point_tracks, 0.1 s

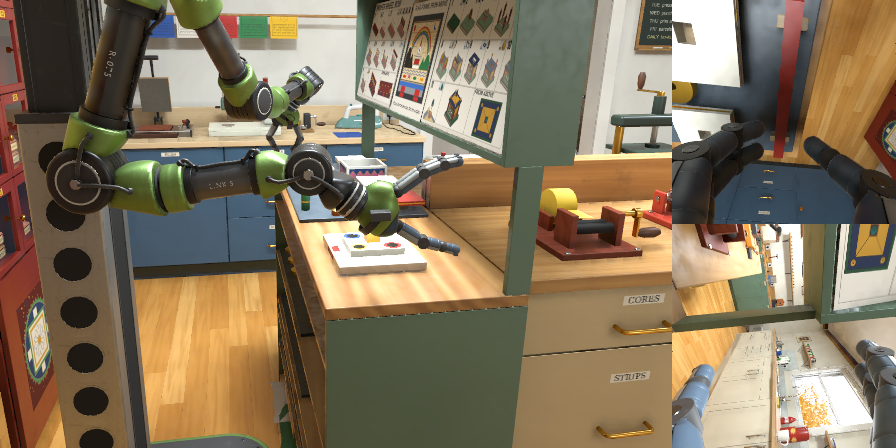R 185 -29 937, 100 -4 0, -4 -95 -30, 126, tips 0 -75 146, 12 74 147, -12 74 147. L -167 -248 1920, -5 85 53, -98 5 -18, 36, tips 0 27 145, 12 -26 147, -12 -26 147. Base. Camera 1277, 1 -95 -30
0: (375.5, 208.2, 0.937)
1: (449.6, 247.8, 0.958)
2: (451.1, 159.9, 0.915)
3: (0.000, -0.075, 0.146)
4: (0.012, 0.074, 0.147)
5: (-0.012, 0.074, 0.147)
10: (284.4, 113.1, 1.857)
11: (275.7, 147.9, 1.915)
12: (292.7, 147.4, 1.925)
13: (0.000, 0.027, 0.145)
14: (0.012, -0.026, 0.147)
15: (-0.012, -0.026, 0.147)
base: (0.000, 0.000, 0.000)

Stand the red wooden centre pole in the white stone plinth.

0: (375.5, 208.7, 0.937)
1: (449.6, 248.3, 0.958)
2: (451.0, 160.4, 0.915)
10: (284.5, 117.3, 1.861)
11: (275.8, 151.8, 1.920)
12: (292.8, 151.3, 1.930)
13: (0.000, 0.028, 0.145)
14: (0.012, -0.026, 0.146)
15: (-0.012, -0.026, 0.146)
